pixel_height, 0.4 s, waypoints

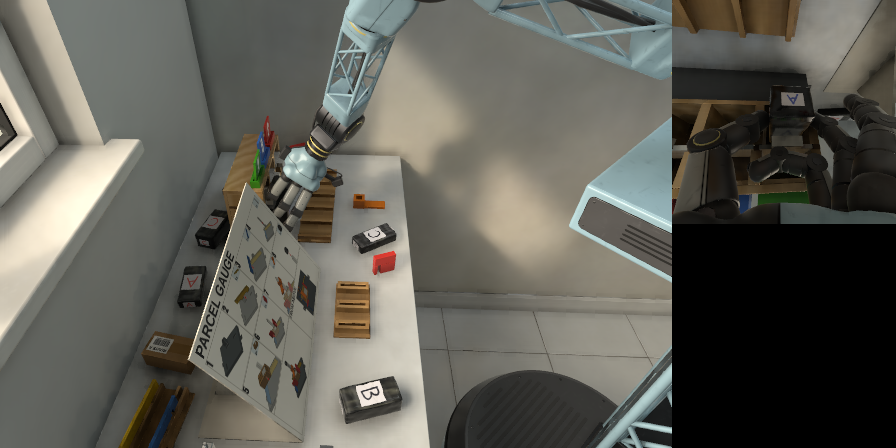R -150 721 882, -57 82 -5, 1 -6 -100, 48, tips 0 -31 173, 30 87 178, 0 41 182, -30 -25 119. Base. Camera 840, 0 67 74, 100 0 0

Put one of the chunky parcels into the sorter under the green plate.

R274204115500500501485t500505499i500499500m500485498r500500501 B500500500
